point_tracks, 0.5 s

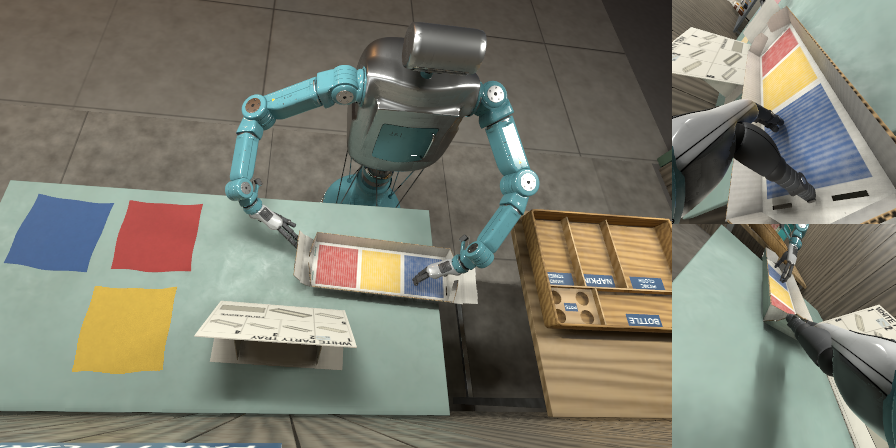R -218 31 1328, -2 52 85, 84 47 -26, 29, tips 56 104 74, 27 142 98, 4 153 102. L 346 196 1352, -6 47 88, 97 -18 16, 96, tips 15 12 123, 21 -106 124, 4 -104 126. Base. Camera 2076, 13 -42 -90
0: (270.1, 213.3, 1.226)
1: (268.9, 228.4, 1.334)
2: (279.8, 234.8, 1.321)
3: (0.056, 0.104, 0.074)
4: (0.027, 0.142, 0.098)
5: (0.004, 0.153, 0.102)
10: (439.5, 264.3, 1.247)
11: (444.2, 273.4, 1.361)
12: (414.7, 279.7, 1.343)
13: (0.015, 0.012, 0.123)
14: (0.021, -0.106, 0.124)
15: (0.004, -0.104, 0.126)
base: (0.000, 0.000, 0.000)

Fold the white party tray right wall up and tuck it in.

0: (279.7, 215.2, 1.199)
1: (276.6, 228.1, 1.310)
2: (288.8, 234.8, 1.300)
4: (0.027, 0.147, 0.093)
5: (0.004, 0.154, 0.102)
10: (436.0, 265.9, 1.261)
11: (442.8, 273.8, 1.374)
12: (413.0, 280.3, 1.363)
13: (0.016, 0.012, 0.123)
15: (0.002, -0.121, 0.123)
